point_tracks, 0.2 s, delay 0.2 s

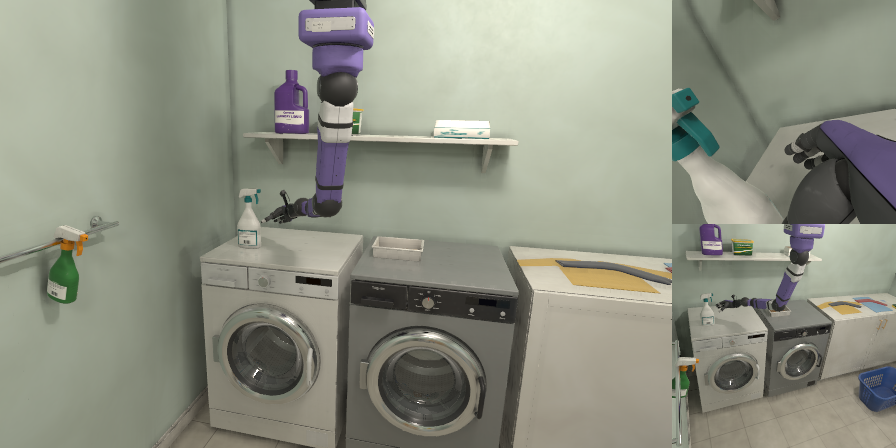R -298 -26 1855, -88 40 27, 19 -23 96, 93, tips 15 -10 122, 22 103 119, 4 105 123, -13 105 120, -28 101 99. Base. Camera 563, 2 -97 -24
0: (290.6, 205.9, 1.823)
1: (263.0, 219.9, 1.801)
2: (271.7, 214.4, 1.909)
3: (0.015, -0.010, 0.122)
4: (0.022, 0.103, 0.119)
5: (0.004, 0.105, 0.123)
6: (-0.013, 0.105, 0.120)
7: (-0.028, 0.101, 0.099)
base: (0.000, 0.000, 0.000)

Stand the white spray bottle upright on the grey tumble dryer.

0: (277.4, 212.7, 1.840)
1: (250.0, 226.7, 1.819)
2: (259.5, 220.7, 1.927)
5: (0.004, 0.106, 0.123)
6: (-0.013, 0.106, 0.119)
